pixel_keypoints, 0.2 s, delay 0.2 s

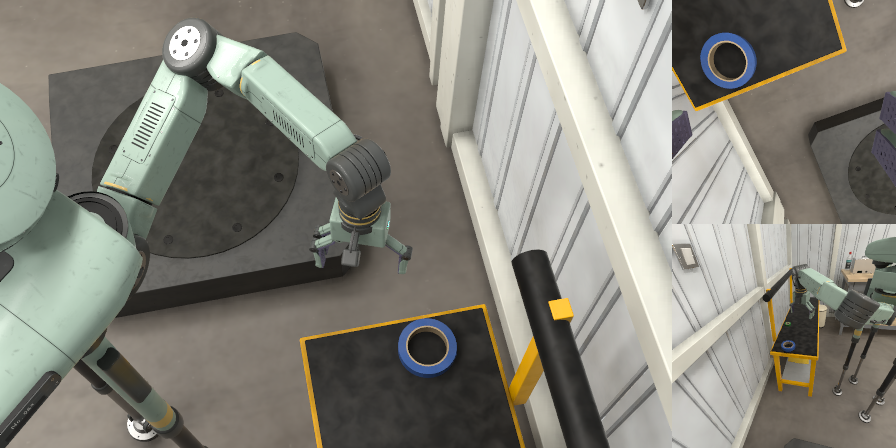R 43 64 1381, 5 57 82, -97 -15 16, 120. Camera 2206, -5 -46 -89

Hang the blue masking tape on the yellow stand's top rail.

R560543551602605548521602541
